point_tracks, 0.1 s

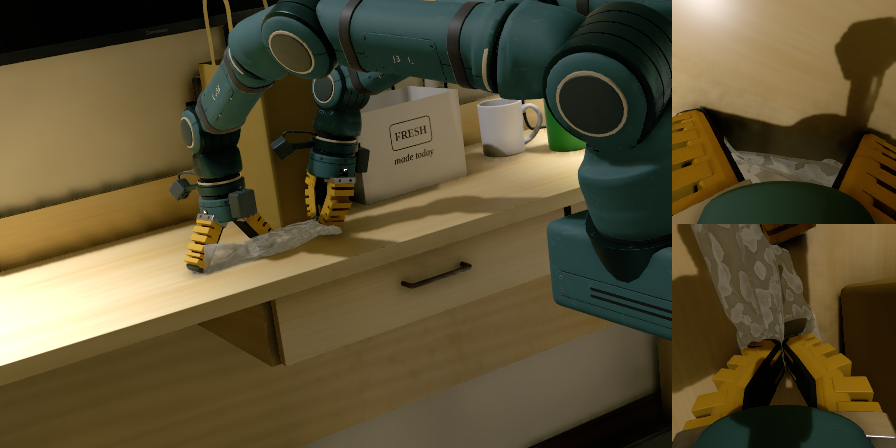R -16 -13 1693, -12 96 25, -53 -28 80, 0. L -149 51 1628, 14 96 25, 72 -27 64, 87. Camera 444, -14 -96 -26
0: (334.3, 136.9, 1.663)
1: (328.2, 216.5, 1.685)
2: (321.2, 212.8, 1.701)
10: (218.7, 178.0, 1.598)
11: (260.3, 247.2, 1.663)
12: (203.1, 268.9, 1.594)

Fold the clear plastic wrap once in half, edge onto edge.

0: (334.3, 136.9, 1.663)
1: (331.1, 217.9, 1.679)
2: (318.5, 211.4, 1.708)
10: (219.3, 180.0, 1.598)
11: (260.9, 249.2, 1.663)
12: (203.7, 270.9, 1.594)
